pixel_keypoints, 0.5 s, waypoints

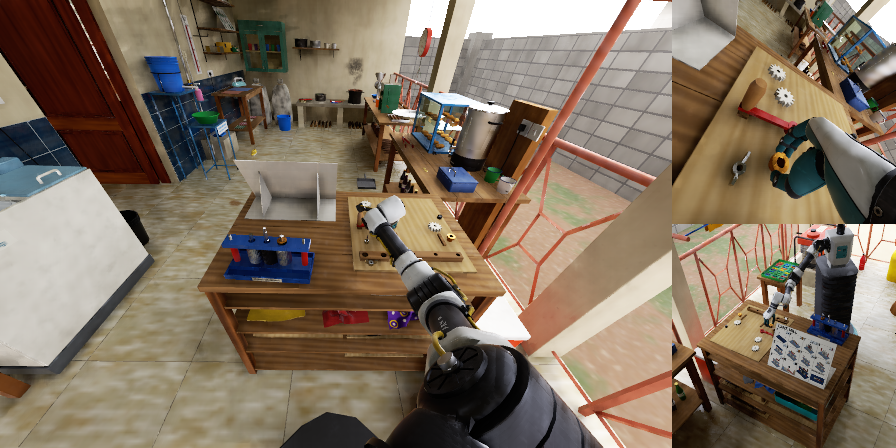R 183 43 913, -3 79 62, 26 -59 77, 25, tips 15 25 124, 23 64 125, 7 65 125, -9 40 61, -21 40 56. Base. Head -40 36. Camera 1432, 3 -79 -62

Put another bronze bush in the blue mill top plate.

R547474486542514495543507482t501512498i499494498m500493498r500501496l500501497 B500500500
